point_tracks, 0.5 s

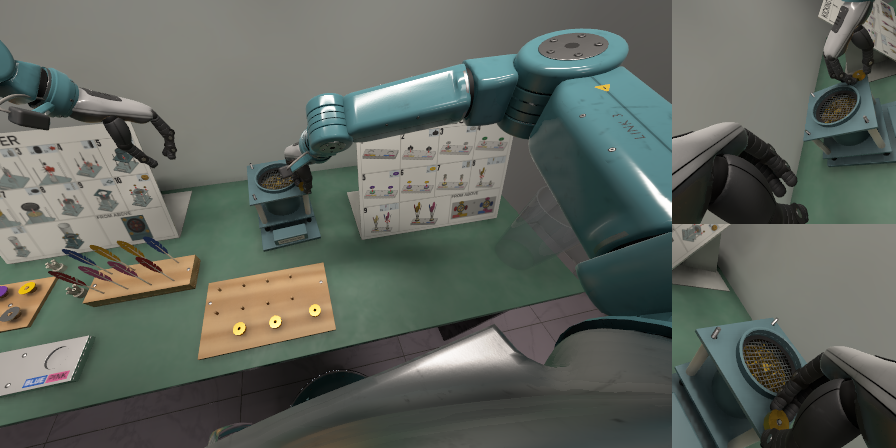R -81 -96 546, 0 60 80, -56 -66 50, 17, tips 14 29 124, 21 61 125, 4 62 125. L -358 -137 454, 0 60 80, -57 66 -50, 19, tips 15 -30 125, 21 -64 126, 4 -64 125. Base. Head -19 53. Camera 532, 0 -60 -80
0: (294.5, 139.4, 0.450)
1: (305.3, 188.2, 0.536)
2: (297.9, 179.4, 0.555)
3: (0.014, 0.029, 0.124)
4: (0.021, 0.061, 0.125)
5: (0.004, 0.062, 0.125)
10: (111.8, 92.4, 0.359)
11: (149.2, 160.7, 0.444)
12: (167.8, 150.8, 0.464)
13: (0.015, -0.030, 0.125)
14: (0.021, -0.064, 0.126)
15: (0.004, -0.064, 0.125)
base: (0.000, 0.000, 0.000)
head: (-0.331, 0.922)

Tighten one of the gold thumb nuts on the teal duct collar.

0: (294.4, 139.6, 0.451)
1: (301.2, 187.0, 0.540)
2: (301.9, 180.6, 0.554)
3: (0.017, 0.044, 0.120)
4: (0.020, 0.051, 0.121)
5: (0.004, 0.058, 0.123)
10: (111.6, 92.6, 0.359)
11: (149.2, 160.8, 0.445)
12: (167.9, 150.9, 0.464)
14: (0.021, -0.065, 0.126)
head: (-0.329, 0.921)
